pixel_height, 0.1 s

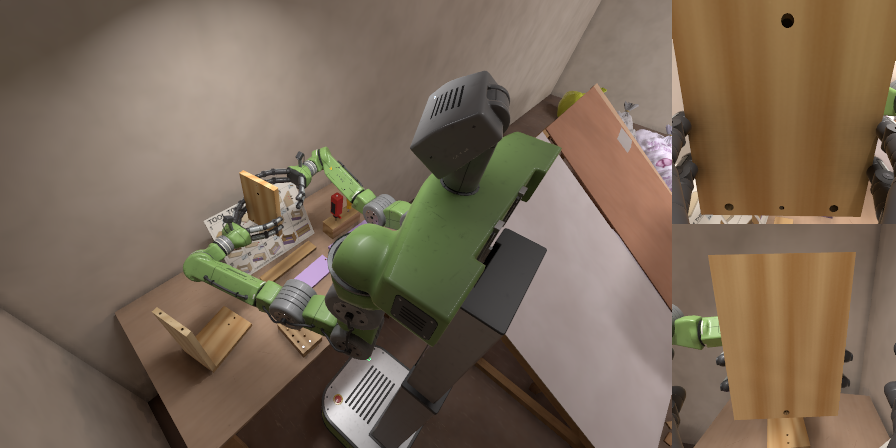R -172 705 788, -58 -4 -81, -81 0 58, 126, tips 18 -88 138, 18 88 138, -18 88 138, -18 -88 138. L -217 747 725, 56 -1 83, 83 0 -56, 126, tips 18 75 145, 18 -76 145, -18 -76 145, -18 75 145. Base. Camera 1158, 3 74 68, 100 -3 0

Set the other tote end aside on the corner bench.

R276186469502498499500t500500500i500500500m500500500r500500500 L261213412500500500493t501468506i500540507m500540507r500456506 B500500500
